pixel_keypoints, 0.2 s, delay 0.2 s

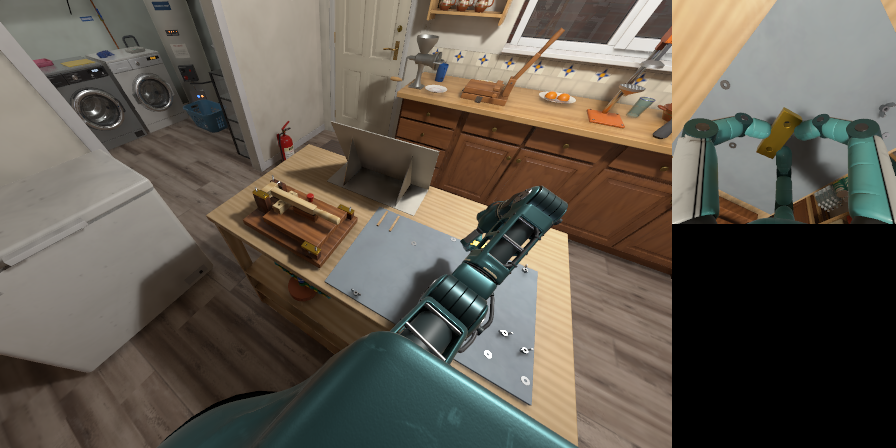R 412 72 652, 0 67 74, -30 71 -64, 28, tips 0 -25 136, 19 11 136, -17 10 135. Base. Head -56 48. Camera 647, 0 -67 -74

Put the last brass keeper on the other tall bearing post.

R667484470643522468643535481t500504499i498499499m501498499 B500500500
